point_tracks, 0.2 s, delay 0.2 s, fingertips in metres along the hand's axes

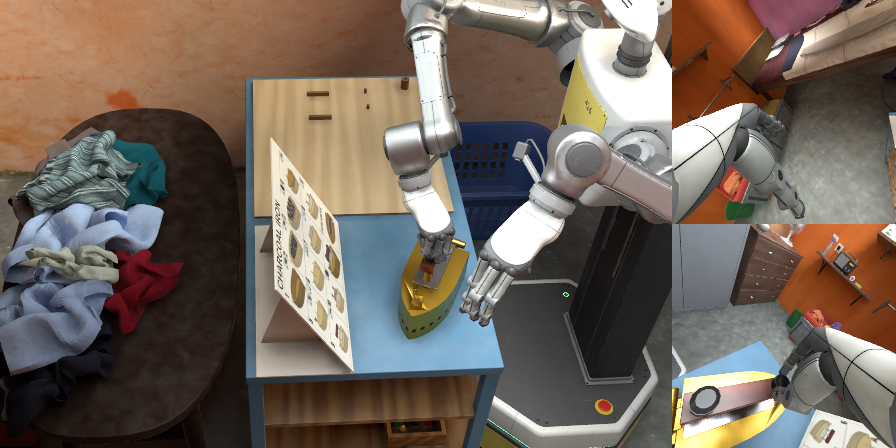R 193 56 1750, -2 70 71, 46 64 -62, 9, tips 16 33 133, 18 68 135, 7 48 68, -11 47 60. L 238 93 1302, -3 71 71, 72 -48 51, 104, tips 9 10 133, 25 -112 135, 7 -113 135, -11 -113 131. Base. Camera 1446, 3 -71 -71
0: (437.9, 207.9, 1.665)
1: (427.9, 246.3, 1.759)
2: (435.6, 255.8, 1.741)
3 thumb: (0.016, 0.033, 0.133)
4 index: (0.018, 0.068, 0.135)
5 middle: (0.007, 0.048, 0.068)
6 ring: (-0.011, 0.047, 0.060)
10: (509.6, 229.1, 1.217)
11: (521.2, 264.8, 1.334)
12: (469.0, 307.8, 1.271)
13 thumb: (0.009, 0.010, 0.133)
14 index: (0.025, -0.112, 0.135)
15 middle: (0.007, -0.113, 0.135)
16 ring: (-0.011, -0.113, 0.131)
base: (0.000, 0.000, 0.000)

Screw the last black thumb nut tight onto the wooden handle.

0: (437.6, 207.5, 1.664)
1: (427.3, 245.9, 1.758)
2: (434.7, 255.5, 1.740)
3 thumb: (0.016, 0.032, 0.133)
5 middle: (0.007, 0.047, 0.069)
6 ring: (-0.011, 0.046, 0.060)
10: (509.4, 229.1, 1.218)
11: (521.0, 264.9, 1.334)
12: (468.9, 307.8, 1.271)
